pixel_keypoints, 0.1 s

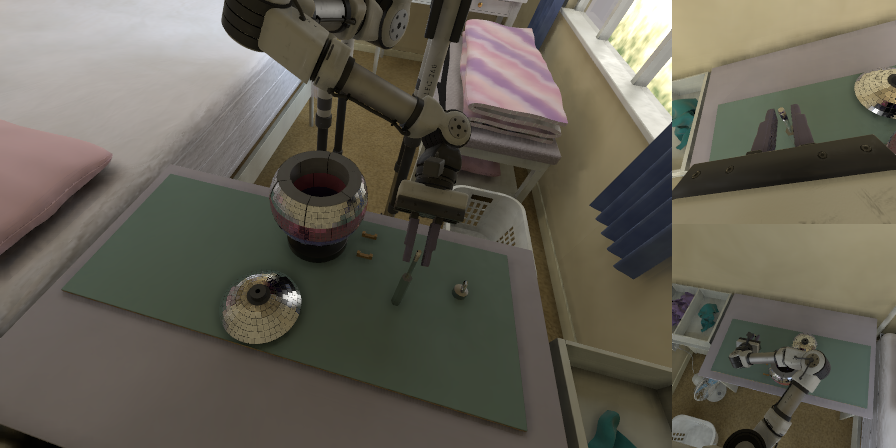R 137 56 528, -25 97 -8, -96 -24 11, 21. Base. Camera 604, 7 -64 -76

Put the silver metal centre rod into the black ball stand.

R595447500594553499564543501 B500500500
